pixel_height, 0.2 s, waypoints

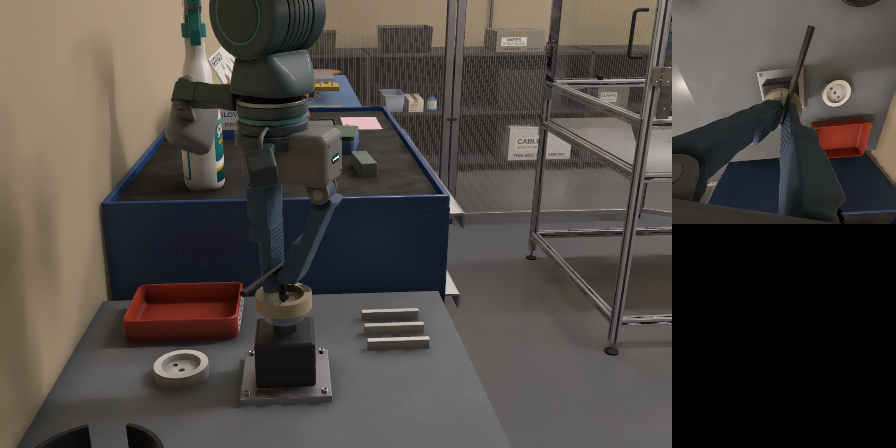R -57 274 609, 0 100 1, -94 0 34, 4. Camera 392, 0 34 94, 100 0 0

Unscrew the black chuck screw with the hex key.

R279277117499445500496
